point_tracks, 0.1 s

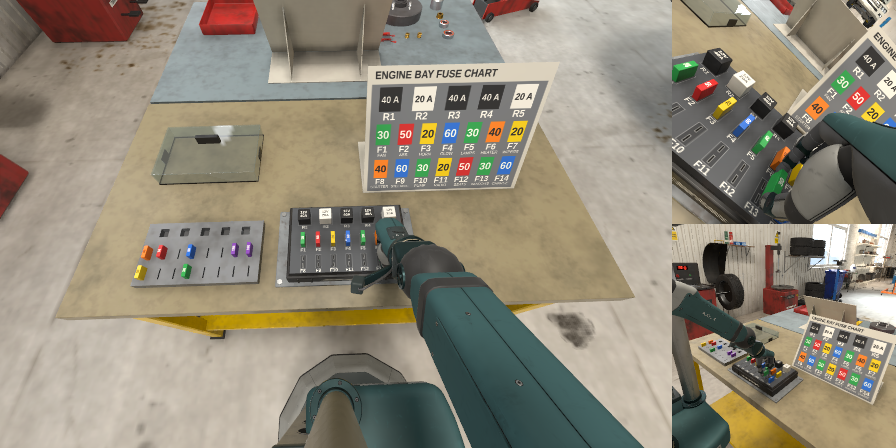R 97 61 563, 0 47 88, -4 -88 47, 13, tips 15 27 124, 15 66 125, 7 45 63. Base. Head 88 62. Camera 613, 0 -47 -88
0: (391.1, 225.6, 0.457)
1: (381.6, 259.4, 0.555)
2: (379.8, 244.7, 0.570)
3: (0.015, 0.027, 0.124)
4: (0.015, 0.066, 0.125)
5: (0.007, 0.045, 0.063)
base: (0.000, 0.000, 0.000)
head: (1.536, 1.082)

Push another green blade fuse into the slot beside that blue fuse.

0: (390.8, 226.6, 0.459)
1: (381.0, 257.0, 0.561)
2: (379.9, 248.2, 0.570)
3: (0.017, 0.045, 0.119)
4: (0.017, 0.049, 0.120)
5: (0.007, 0.044, 0.064)
